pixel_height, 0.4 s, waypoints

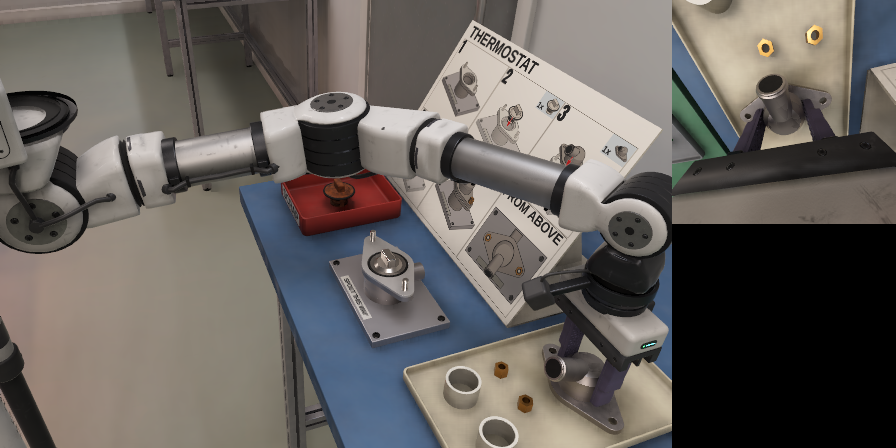R 287 539 456, 0 100 0, -33 0 95, 52. Camera 568, 0 58 81, 100 0 0

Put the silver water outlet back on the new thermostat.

R585367039500500500490
